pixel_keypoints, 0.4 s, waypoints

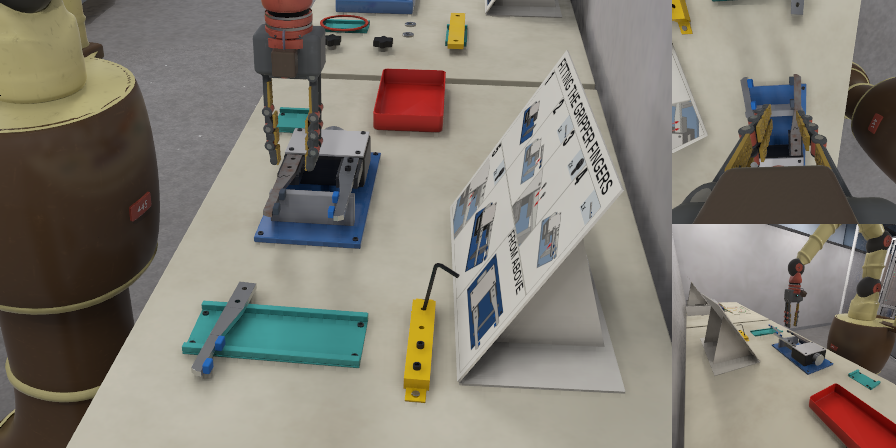R -61 -106 1289, 1 87 50, -99 -7 13, 40. Base. Camera 691, -1 -86 -50

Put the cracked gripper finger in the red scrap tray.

R444283539466399535428391540 B500500500
